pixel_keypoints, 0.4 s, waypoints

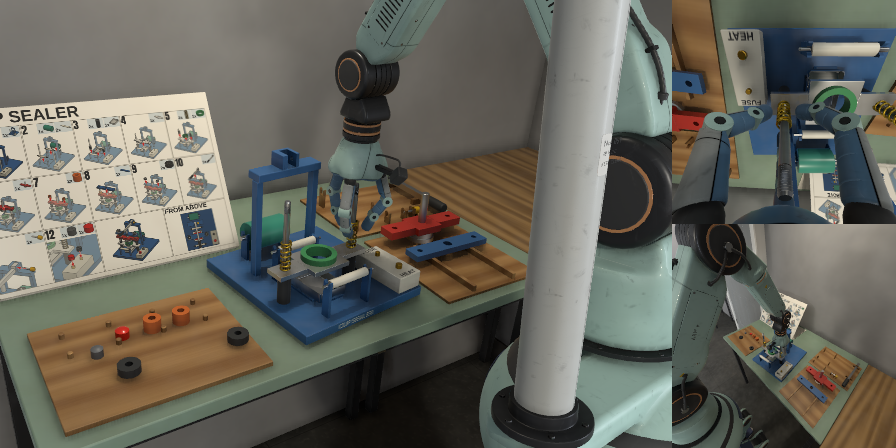R 27 -1 1060, -8 90 43, -98 1 -21, 32, tips 0 -24 146, 21 11 146, -21 12 147. Base. Camera 571, 7 -90 -43

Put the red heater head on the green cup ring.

R530302457539412460505412458t500499500i500500500m500500500 B500500500
